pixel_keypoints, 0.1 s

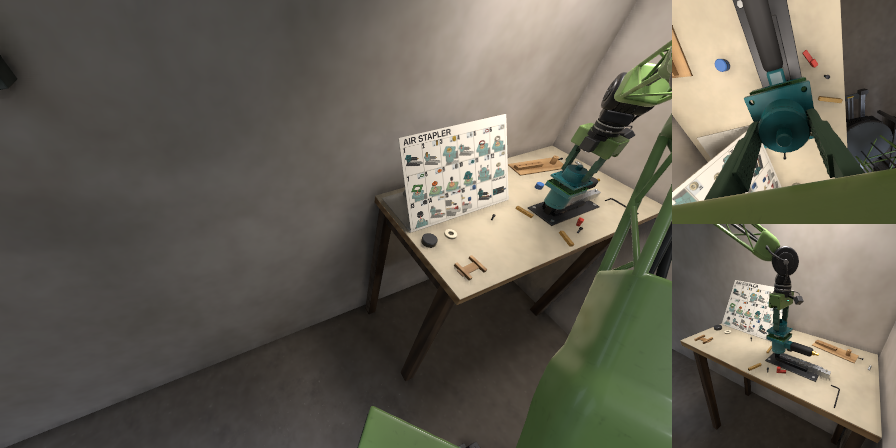R 738 -155 898, 0 71 71, 39 65 -65, 58. Base. Head 23 45. Camera 692, 0 -71 -71

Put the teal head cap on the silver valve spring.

R761372502727417497745433507 B500500500
